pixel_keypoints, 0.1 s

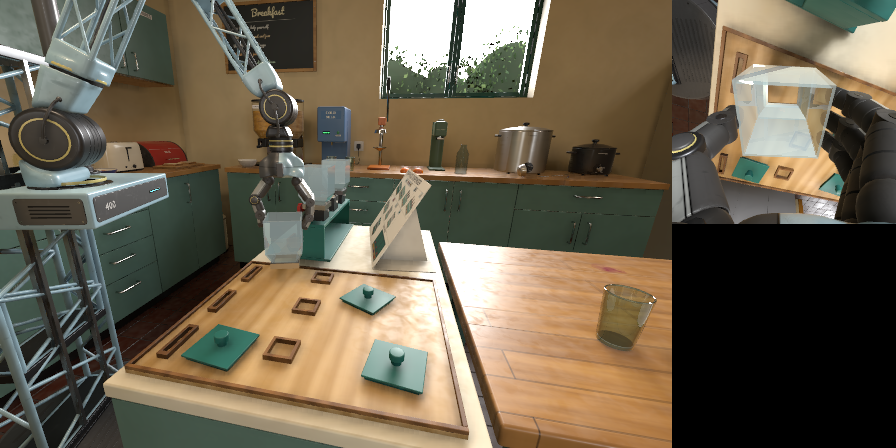R -138 -14 812, 0 96 28, 100 -2 8, 90, tips 0 -59 176, 30 54 178, 0 54 178, -30 54 178. Base. Camera 394, 1 -96 -28

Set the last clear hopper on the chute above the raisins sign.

R446411492429479493465478491t500529497i500483499m500483499r500483499 B500500500
